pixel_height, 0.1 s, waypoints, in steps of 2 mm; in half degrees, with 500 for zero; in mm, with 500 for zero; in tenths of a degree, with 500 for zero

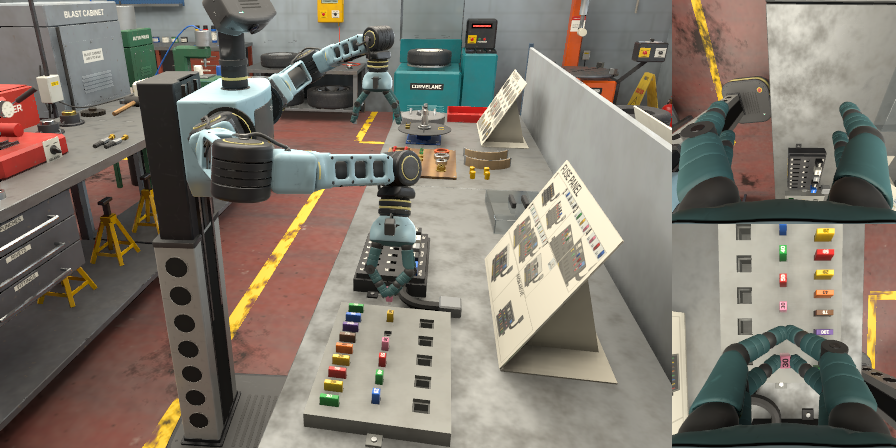R 93 502 843, -8 91 -42, -98 0 19, 0, tips 19 -2 129, 19 6 132, -19 12 130, -19 -9 130. L 115 344 1552, 0 100 0, 98 0 -19, 112, tips 19 66 131, 19 -66 131, -19 -66 131, -19 66 131. Base. Camera 1473, 0 40 92, 100 1 0

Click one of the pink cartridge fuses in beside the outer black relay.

R391268489500501500500t500525481i500459465m500462471r500537471 L376117564500501500500 B500500500
